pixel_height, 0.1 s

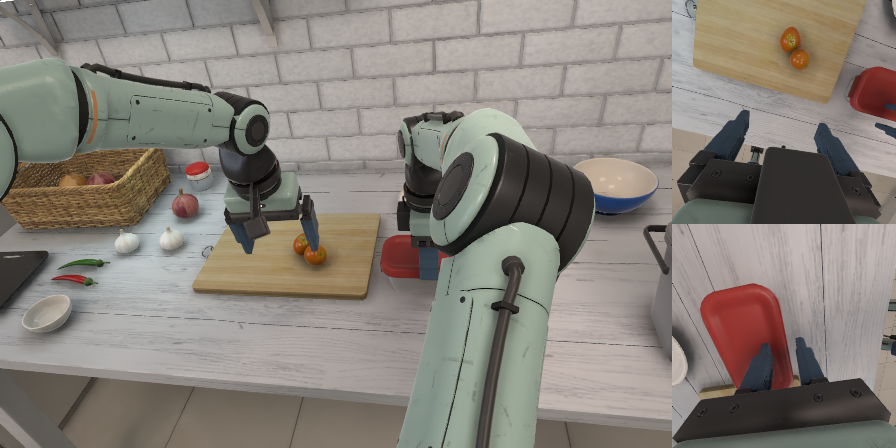R 83 514 561, 0 100 0, -19 0 -98, 34. L -145 430 554, 2 98 21, 100 0 -10, 94. Camera 594, -8 59 80, 99 14 0

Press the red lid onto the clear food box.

R428249122500500500540 L280240164
